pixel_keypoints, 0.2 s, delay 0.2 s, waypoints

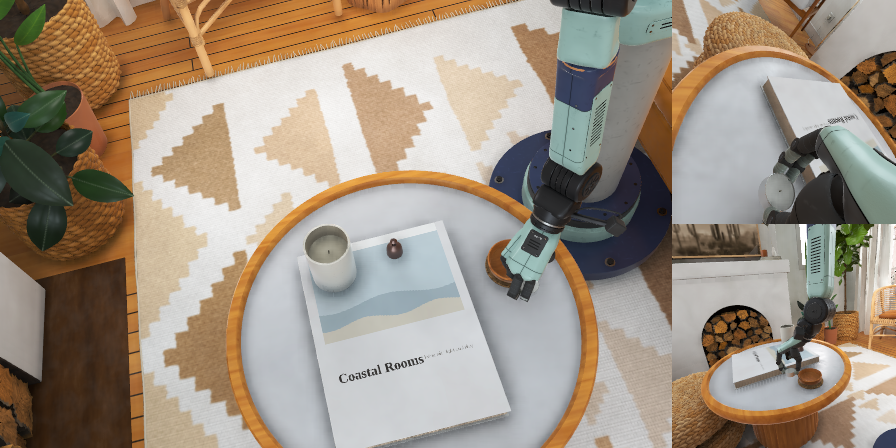R 361 111 1196, 13 52 85, -61 71 -34, 32, tips 15 23 124, 24 70 126, 6 70 125, -10 43 56, -22 42 51. Camera 1581, -13 -52 -85

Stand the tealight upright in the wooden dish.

R686499530684537525674558530t501510498i499494499m500495499r500500500l500500500
